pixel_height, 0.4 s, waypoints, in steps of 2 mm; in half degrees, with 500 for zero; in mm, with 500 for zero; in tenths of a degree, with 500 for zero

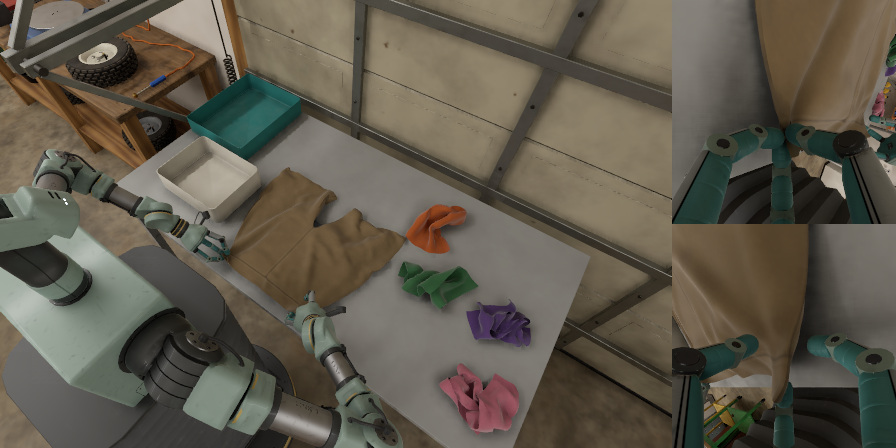R -100 1090 423, -24 79 57, -23 53 -82, 51, tips 0 -35 146, 28 16 147, -28 16 146. L -379 1104 624, 72 66 -20, 68 -64 36, 1, tips 0 10 145, 5 -6 143, -5 -6 143. Base. Camera 1959, 0 83 56, 100 0 0

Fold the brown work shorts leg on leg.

R304310436500500500501t500500499i501501500m499501500 L223253428500500500499t500490495i493507495m507507494 B500500500
